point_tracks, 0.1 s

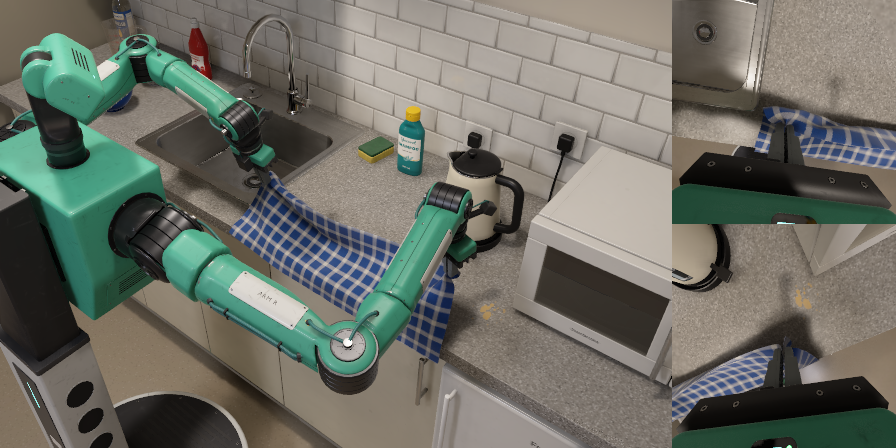R 246 96 1446, 14 66 74, 56 56 -61, 4. L -182 -117 1722, 20 59 78, 77 40 -50, 2. Camera 1139, -1 -77 -64
0: (448.6, 231.8, 1.357)
1: (446.0, 264.6, 1.453)
2: (453.3, 271.3, 1.439)
10: (249.6, 145.4, 1.628)
11: (267.0, 178.9, 1.717)
12: (260.8, 175.7, 1.728)

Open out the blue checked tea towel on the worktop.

0: (454.0, 232.0, 1.385)
1: (452.2, 264.6, 1.480)
2: (458.3, 270.2, 1.468)
10: (257.9, 147.5, 1.655)
11: (274.5, 180.1, 1.744)
12: (268.9, 177.2, 1.754)
